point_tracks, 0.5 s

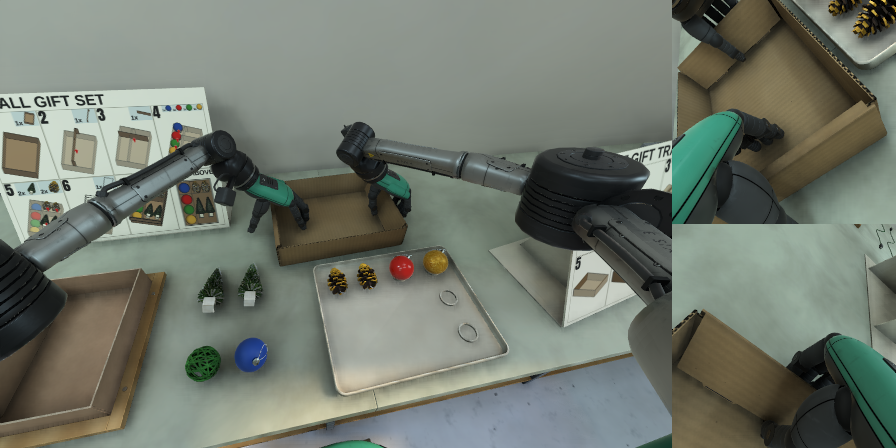R 121 -36 684, -7 71 71, 97 -13 22, 26, tips 15 22 124, 21 63 126, 4 63 125, -13 64 122, -28 65 109. L -134 5 632, -12 69 71, -96 9 -25, 96, tips 15 12 123, 21 -105 125, 4 -108 125, -12 -107 122, -28 -104 102. Base. Head -14 38. Camera 482, 3 -70 -72
0: (394.0, 167.8, 0.599)
1: (374.8, 209.7, 0.679)
2: (392.0, 207.4, 0.689)
3: (0.015, 0.022, 0.124)
4: (0.021, 0.063, 0.126)
5: (0.004, 0.063, 0.125)
6: (-0.013, 0.064, 0.122)
7: (-0.028, 0.065, 0.109)
10: (275.2, 183.8, 0.546)
11: (251.0, 227.5, 0.617)
12: (302.1, 222.8, 0.646)
13: (0.015, 0.012, 0.123)
14: (0.021, -0.105, 0.125)
15: (0.004, -0.108, 0.125)
16: (-0.012, -0.107, 0.122)
17: (-0.028, -0.104, 0.102)
base: (0.000, 0.000, 0.000)
head: (-0.243, 0.664)

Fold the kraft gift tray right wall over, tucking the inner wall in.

0: (396.7, 167.7, 0.603)
1: (377.4, 209.1, 0.682)
2: (390.1, 207.9, 0.691)
3: (0.016, 0.032, 0.123)
4: (0.021, 0.054, 0.124)
5: (0.004, 0.057, 0.125)
6: (-0.013, 0.054, 0.122)
7: (-0.028, 0.056, 0.109)
10: (276.1, 189.8, 0.557)
11: (250.7, 231.7, 0.624)
12: (298.1, 229.3, 0.655)
14: (0.021, -0.106, 0.124)
15: (0.006, -0.090, 0.128)
16: (-0.012, -0.106, 0.122)
